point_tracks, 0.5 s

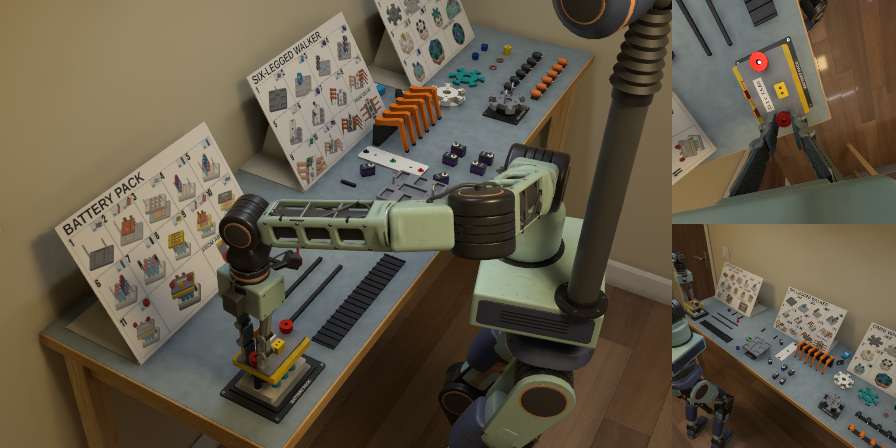R -137 219 1443, -1 79 61, 79 38 -48, 22. Base. Camera 1173, 1 -79 -61
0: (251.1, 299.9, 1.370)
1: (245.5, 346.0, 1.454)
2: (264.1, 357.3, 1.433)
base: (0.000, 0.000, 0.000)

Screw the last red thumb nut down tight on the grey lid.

0: (251.5, 300.2, 1.369)
1: (250.0, 346.1, 1.453)
2: (260.1, 357.7, 1.432)
